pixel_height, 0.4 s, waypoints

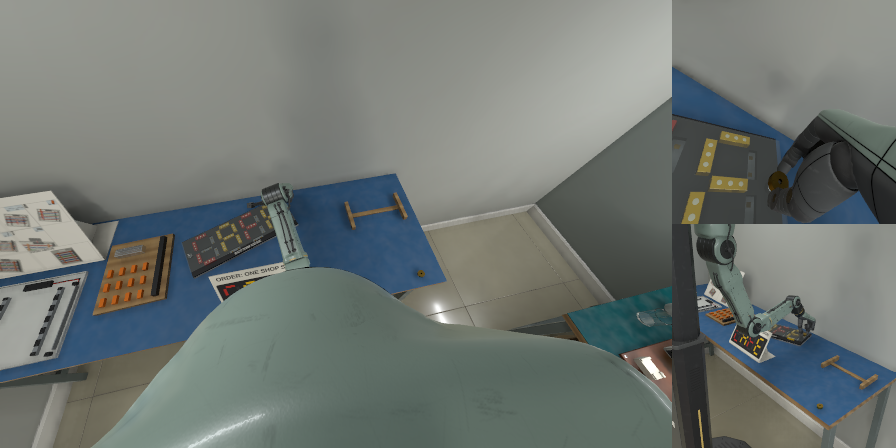R -231 810 577, 0 100 1, -8 -1 100, 11, tips 18 36 150, 21 78 151, 9 54 84, -14 51 74. Base. Camera 863, 0 86 51, 100 0 0

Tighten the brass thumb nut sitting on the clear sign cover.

R283205052500500500503t489499500i511502500m500500500r500500499 B500500500
